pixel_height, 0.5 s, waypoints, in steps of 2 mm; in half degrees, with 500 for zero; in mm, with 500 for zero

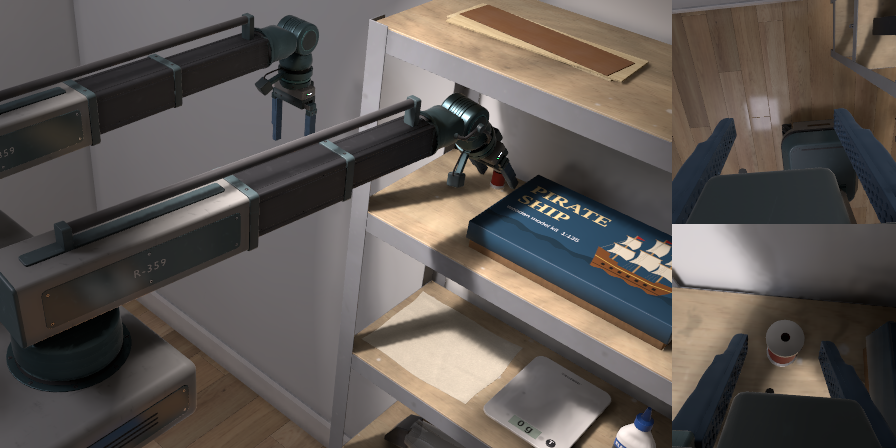R 364 818 1359, 45 75 49, 74 -1 -68, 58. L -32 878 1544, 0 100 0, 74 0 -67, 80. Camera 1993, 4 57 82, 100 -7 0

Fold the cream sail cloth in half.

R438206594506494495500 L291141558500500500500
